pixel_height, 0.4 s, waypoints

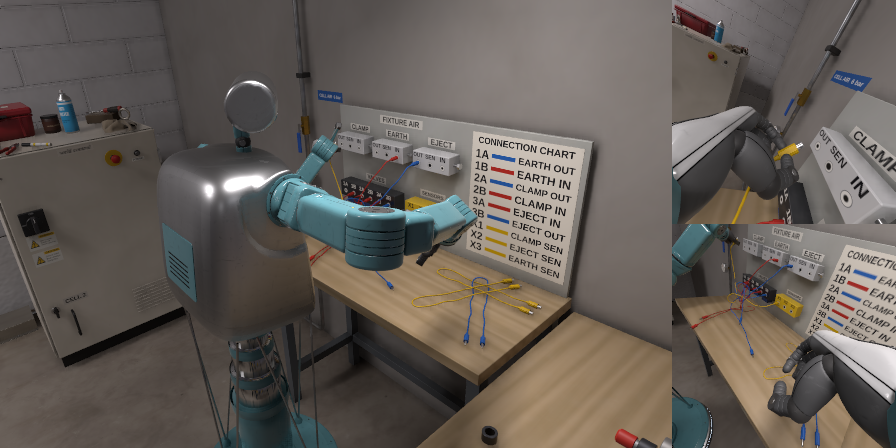R 175 559 1004, -39 90 18, 43 0 90, 8, tips 17 30 107, 18 63 108, 7 44 74. L -35 460 1700, 55 39 74, 81 0 -59, 2, tips 18 -34 106, 19 -58 108, 7 -44 63. Base. Camera 790, -2 41 91, 100 6 0

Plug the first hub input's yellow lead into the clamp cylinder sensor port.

R421259230t500500500i500500500m500500500 L334139352500477496498t501493496i502510495m500500500 B500500500
